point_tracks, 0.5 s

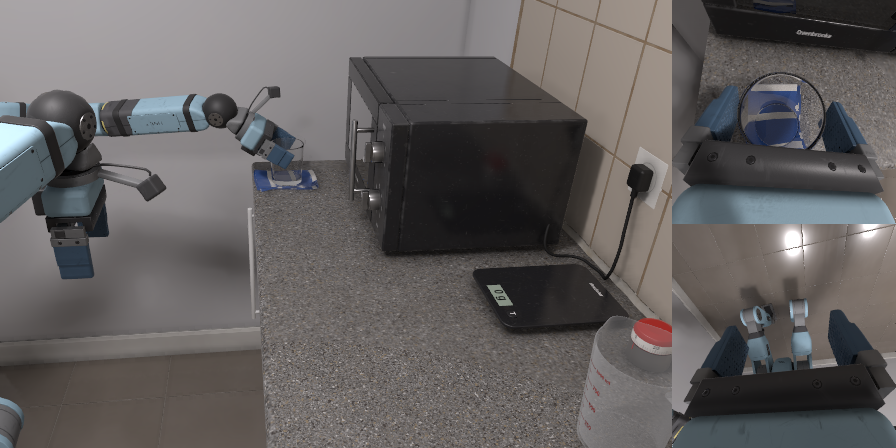R -332 31 817, -3 88 48, 14 48 -87, 94. L -113 -168 1417, 83 48 29, 2 48 -87, 94. Camera 617, 3 -88 -48
0: (68.8, 163.0, 0.759)
1: (93.1, 225.8, 0.866)
2: (74.8, 270.2, 0.768)
10: (240.0, 122.6, 1.383)
11: (284.5, 159.7, 1.368)
12: (286.8, 140.7, 1.467)

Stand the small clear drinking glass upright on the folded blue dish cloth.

0: (68.9, 163.0, 0.759)
1: (93.2, 225.8, 0.867)
2: (74.9, 270.2, 0.768)
10: (236.2, 119.6, 1.380)
11: (280.8, 156.8, 1.365)
12: (283.4, 137.9, 1.464)
